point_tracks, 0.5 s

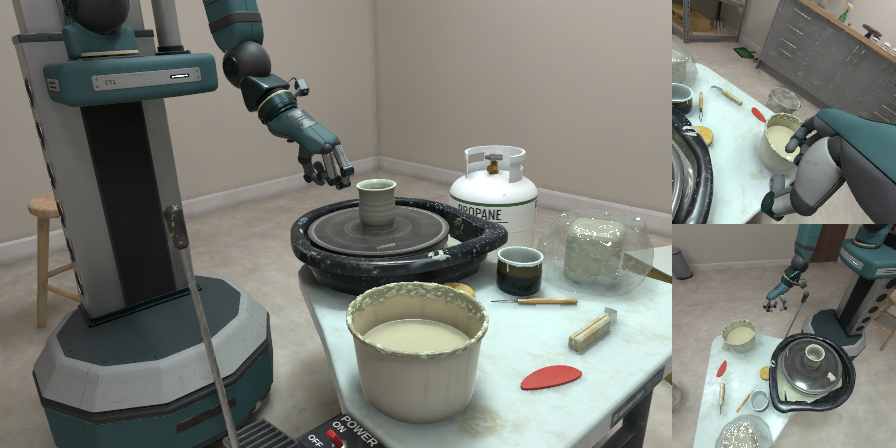R -8 -56 808, 24 86 44, 63 21 -75, 21, tips 16 22 107, 17 72 107, 6 44 74. Camera 389, -6 -94 -34
0: (310.2, 117.1, 0.755)
1: (322.3, 186.4, 0.823)
2: (338.0, 190.3, 0.792)
3: (0.016, 0.022, 0.107)
4: (0.017, 0.072, 0.107)
5: (0.006, 0.044, 0.074)

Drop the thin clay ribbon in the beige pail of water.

0: (350.0, 152.5, 0.833)
1: (366.1, 208.7, 0.906)
2: (378.1, 211.9, 0.883)
3: (0.017, 0.029, 0.104)
4: (0.018, 0.062, 0.105)
5: (0.006, 0.043, 0.071)
